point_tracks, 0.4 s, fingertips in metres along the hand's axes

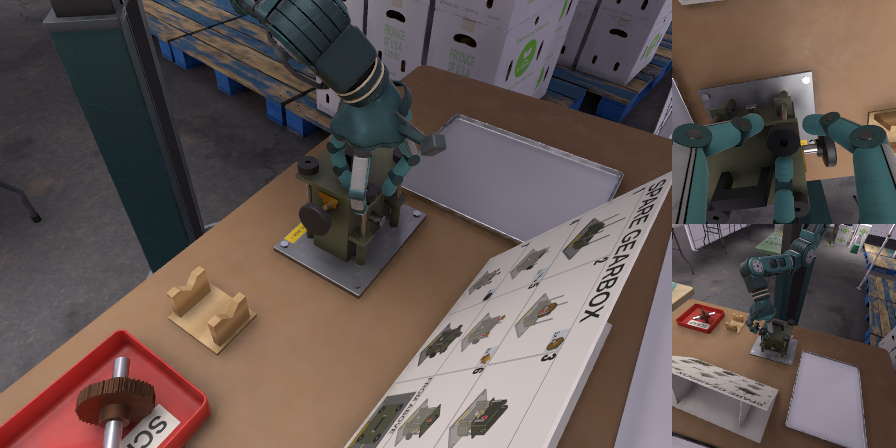R 41 -46 629, -1 71 71, -97 18 -19, 44, tips 0 -31 152, 25 15 152, -27 15 152. Base. Camera 571, 1 -71 -70
0: (370.2, 112.1, 0.545)
1: (387.1, 185.4, 0.635)
2: (342.2, 193.2, 0.623)
3 thumb: (0.000, -0.031, 0.152)
4 index: (0.025, 0.015, 0.152)
5 middle: (-0.027, 0.015, 0.152)
base: (0.000, 0.000, 0.000)

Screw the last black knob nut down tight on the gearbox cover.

0: (370.8, 112.0, 0.546)
1: (386.6, 182.4, 0.641)
2: (343.5, 195.9, 0.620)
3 thumb: (0.000, -0.032, 0.152)
4 index: (0.026, 0.016, 0.153)
5 middle: (-0.028, 0.016, 0.153)
base: (0.000, 0.000, 0.001)
